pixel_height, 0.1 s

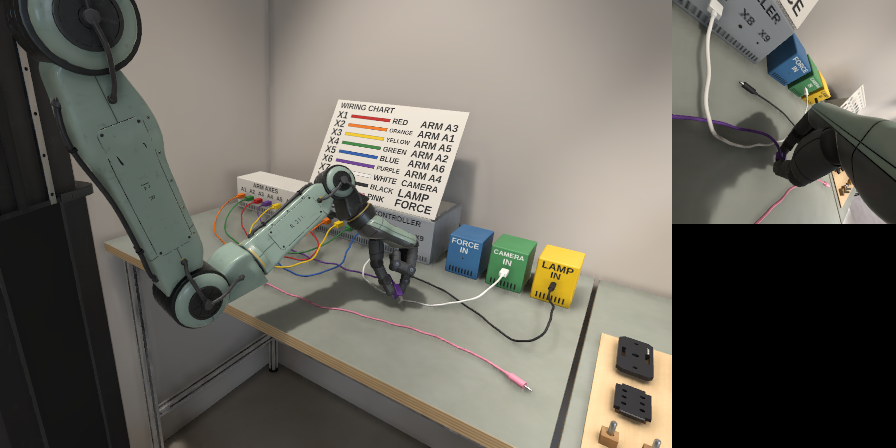R 149 447 802, 13 93 -33, 95 -3 30, 0, tips 19 44 148, 22 71 150, 8 54 76, -13 52 67. Base. Camera 493, 2 36 93, 100 -4 0

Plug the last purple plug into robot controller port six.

R394285047509525500500t502518494i503483494m500500500r500499500 B500500500
